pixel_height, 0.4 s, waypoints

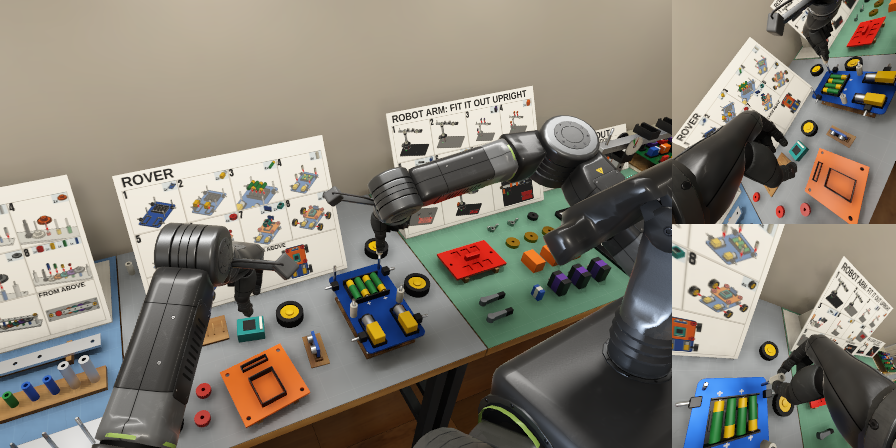R 93 631 699, 0 100 0, 13 0 99, 2, tips 16 34 125, 17 57 126, 6 45 62, -10 43 56, -22 42 51. L -131 565 491, 0 100 0, -14 0 -99, 16, tips 15 -25 124, 15 -69 126, 6 -44 74, -10 -40 66, -21 -39 60. Base. Camera 758, 0 64 77, 100 0 0

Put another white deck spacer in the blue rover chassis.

R381242124500500500498t502510497i501490497r500500500l500500500 L251297192500500500501t500500500i500500500m500500500r500500500l500500500 B500500500
